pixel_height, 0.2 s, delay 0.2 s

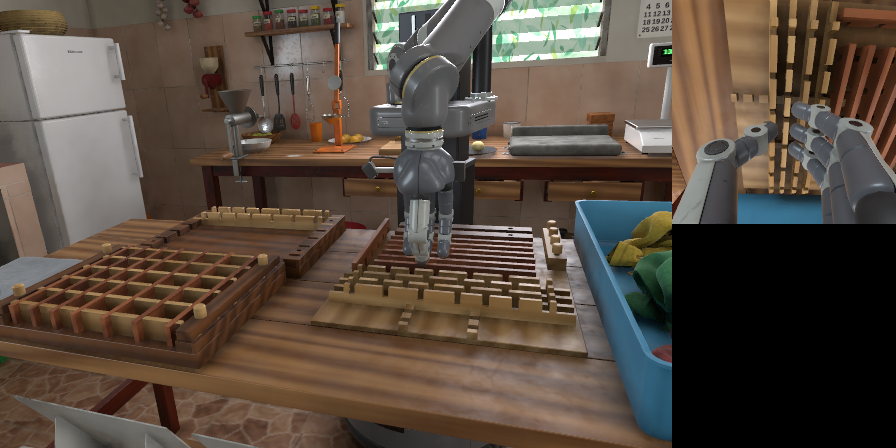R 133 302 783, 0 100 2, 32 -1 95, 15, tips 0 -20 175, 30 18 178, 0 18 178, -30 18 179. Base. Camera 418, -2 30 95, 100 6 0

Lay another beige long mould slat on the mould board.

R442273081498500500500t500500500i500500500m500500500r500500500 B500500500
